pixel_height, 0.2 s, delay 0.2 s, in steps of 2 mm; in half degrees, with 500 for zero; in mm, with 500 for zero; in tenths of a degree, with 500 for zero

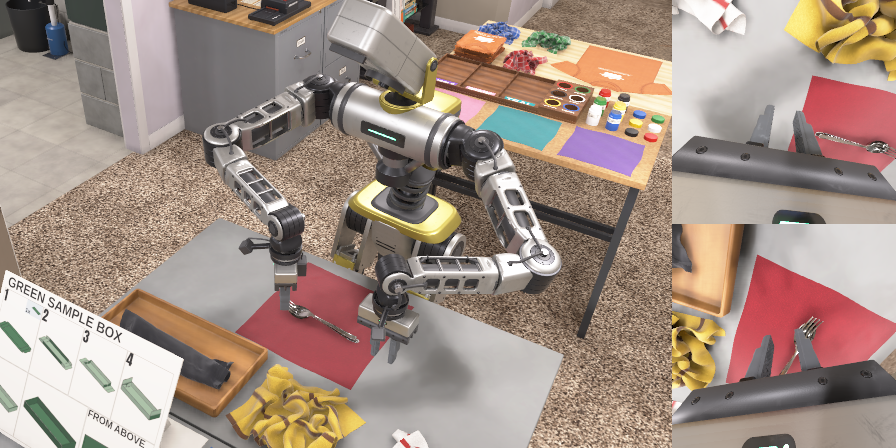R -63 1045 1130, -1 100 1, -8 -1 100, 31. L 147 1037 970, 0 100 0, -86 0 52, 28. Base. Camera 1952, 3 59 80, 100 -5 0

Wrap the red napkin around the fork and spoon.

R269299453500468500497 L372354454500500500500 B500500500
